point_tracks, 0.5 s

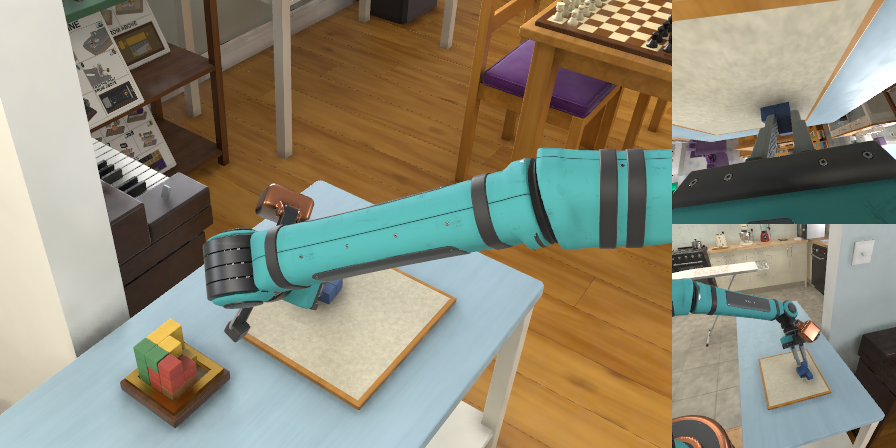R -43 92 1105, 33 17 93, -88 -31 37, 20. Camera 808, 2 -78 -63
0: (273.6, 276.6, 0.994)
1: (317.8, 289.4, 1.098)
2: (294.5, 280.1, 1.113)

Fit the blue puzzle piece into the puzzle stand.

0: (273.6, 262.8, 0.978)
1: (315.4, 275.9, 1.084)
2: (297.7, 268.9, 1.095)
